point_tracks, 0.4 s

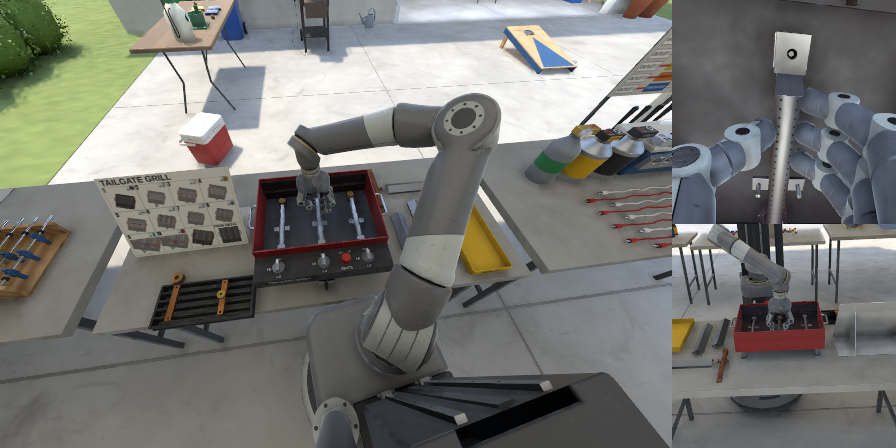R -71 -69 861, 5 57 82, 98 -17 6, 14, tips 0 -19 174, 30 20 177, 0 19 177, -30 17 176. Base. Head -15 55. Camera 774, 0 -57 -82
0: (312.4, 182.8, 0.763)
1: (312.0, 205.8, 0.860)
2: (320.9, 204.3, 0.863)
3: (0.000, -0.019, 0.174)
4: (0.030, 0.020, 0.177)
5: (0.000, 0.019, 0.177)
6: (-0.030, 0.017, 0.176)
base: (0.000, 0.000, 0.000)
head: (-0.263, 0.960)

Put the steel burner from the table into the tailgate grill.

0: (312.3, 183.1, 0.769)
1: (314.1, 206.4, 0.865)
2: (319.2, 205.5, 0.866)
3: (0.000, 0.007, 0.161)
4: (0.030, 0.004, 0.171)
5: (0.000, 0.003, 0.171)
6: (-0.030, 0.004, 0.170)
base: (0.000, 0.000, -0.001)
head: (-0.265, 0.959)
